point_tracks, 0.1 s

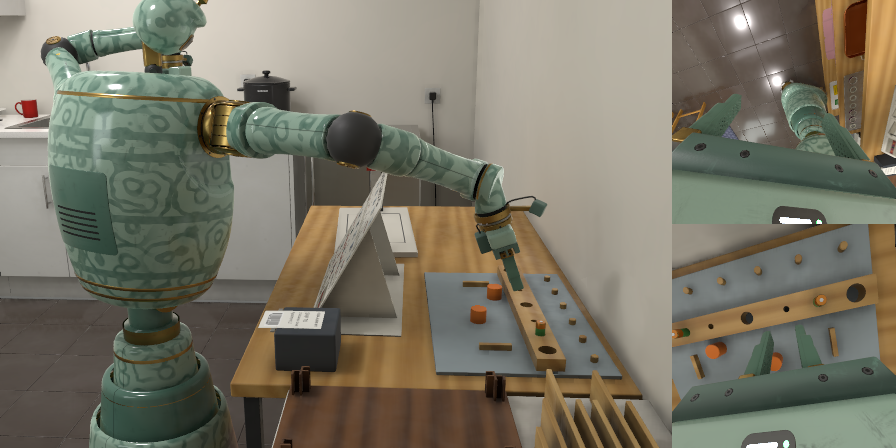R 348 109 1350, 36 90 25, -8 30 -95, 31. L -448 -315 1930, 2 96 28, 83 14 -55, 110. Base. Camera 609, -2 -96 -28
0: (495.4, 223.6, 1.320)
1: (511.9, 274.1, 1.374)
2: (516.2, 284.0, 1.326)
10: (170.1, 65.7, 1.897)
11: (190.6, 111.1, 1.895)
12: (157.8, 108.6, 1.966)
base: (0.000, 0.000, 0.000)

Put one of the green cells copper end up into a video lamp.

0: (510.8, 239.7, 1.283)
1: (526.7, 290.9, 1.338)
2: (531.6, 301.8, 1.290)
10: (170.2, 65.7, 1.897)
11: (190.6, 111.1, 1.895)
12: (157.9, 108.6, 1.966)
